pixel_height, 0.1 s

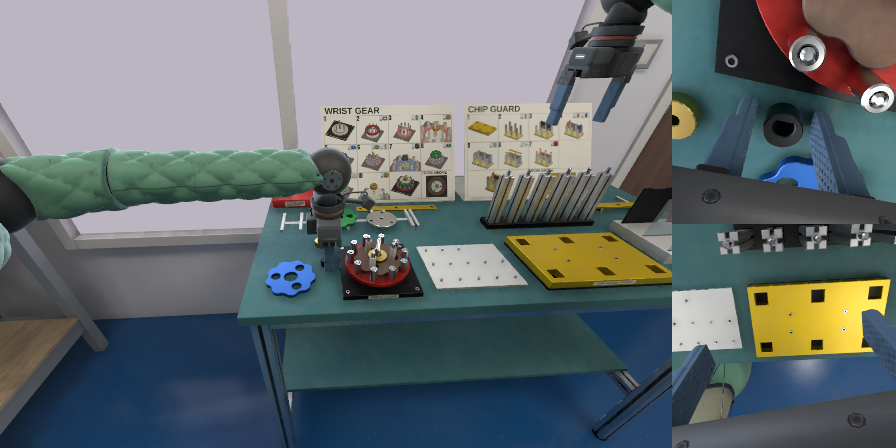R 494 126 595, 0 100 0, 97 0 23, 110. L -17 408 486, -1 100 0, 6 0 -100, 40. Base. Camera 425, 0 54 84, 100 0 0

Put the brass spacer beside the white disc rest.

R577116299 L328252034500500500500 B500500500
